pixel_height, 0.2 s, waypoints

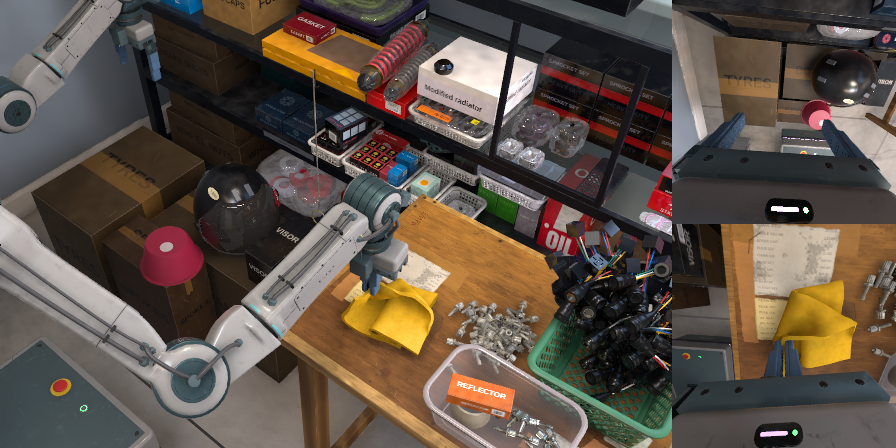R 52 916 782, 2 100 6, 86 1 -51, 3. L -476 896 1454, 0 100 0, 77 0 -64, 110. Camera 977, -1 70 71, 100 1 0

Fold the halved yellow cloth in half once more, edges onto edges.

R363285053500500500502 L139065081500500500500
